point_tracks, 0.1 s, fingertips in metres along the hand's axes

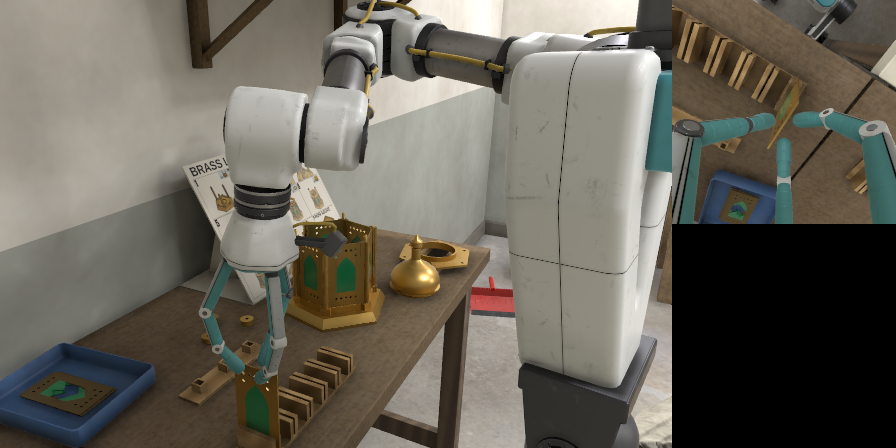R -99 170 658, -10 92 39, -49 30 -82, 22, tips 0 -17 200, 15 9 199, -15 9 200. Base. Camera 511, -1 -94 -33
0: (257.5, 276.9, 0.611)
1: (263.6, 355.5, 0.675)
2: (242.4, 373.2, 0.641)
3 thumb: (0.000, -0.017, 0.200)
4 index: (0.015, 0.009, 0.199)
5 middle: (-0.015, 0.009, 0.200)
base: (0.000, 0.000, 0.000)

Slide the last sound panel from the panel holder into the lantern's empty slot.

0: (257.8, 288.8, 0.616)
1: (263.1, 366.3, 0.678)
2: (243.3, 383.3, 0.646)
4 index: (0.014, 0.008, 0.200)
5 middle: (-0.014, 0.008, 0.200)
